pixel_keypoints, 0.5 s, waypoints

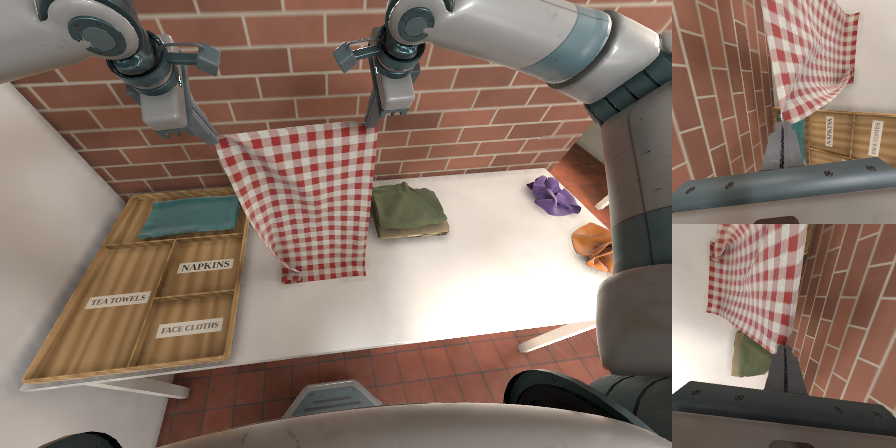R 78 -230 538, -7 13 99, -16 -98 12, 2. L -256 -179 492, -6 14 99, 18 98 -12, 2. Base. Head -7 51. Camera 1577, 0 -63 -78

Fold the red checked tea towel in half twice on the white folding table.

R553231431536293452535271440 L332238483369296492367283482 B500500500
